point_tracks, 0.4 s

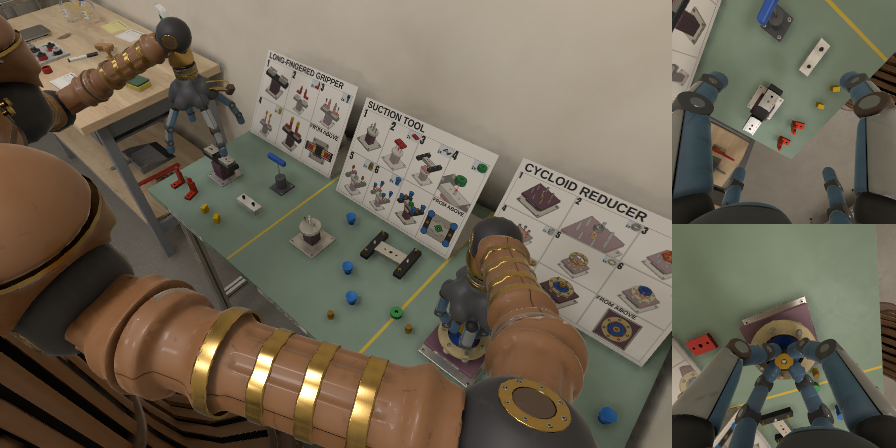R 274 222 875, 6 69 73, -94 -21 27, 21, tips 0 -20 179, 20 -1 178, 1 20 179, -20 0 179. L -377 -265 1211, 5 68 73, 59 57 -57, 195, tips 0 110 179, 110 0 179, 0 -110 179, -110 0 179. Base. Camera 900, -6 -68 -73
0: (475.7, 296.5, 0.788)
1: (475.0, 330.8, 0.870)
2: (455.1, 325.5, 0.881)
3: (0.000, -0.020, 0.179)
4: (0.020, -0.001, 0.178)
5: (0.001, 0.020, 0.179)
6: (-0.020, 0.000, 0.179)
10: (193.3, 95.1, 1.123)
11: (221.8, 149.6, 1.150)
12: (191.3, 116.6, 1.273)
13: (0.000, 0.110, 0.179)
14: (0.110, 0.000, 0.179)
15: (0.000, -0.110, 0.179)
16: (-0.110, 0.000, 0.179)
base: (0.000, 0.000, 0.000)

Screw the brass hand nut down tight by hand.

0: (475.9, 296.0, 0.789)
1: (469.5, 332.6, 0.867)
2: (460.5, 323.6, 0.883)
3: (0.000, -0.003, 0.169)
4: (-0.004, 0.000, 0.163)
5: (-0.001, -0.005, 0.164)
6: (0.006, -0.001, 0.163)
10: (193.2, 95.0, 1.123)
11: (221.8, 149.5, 1.149)
12: (191.3, 116.6, 1.273)
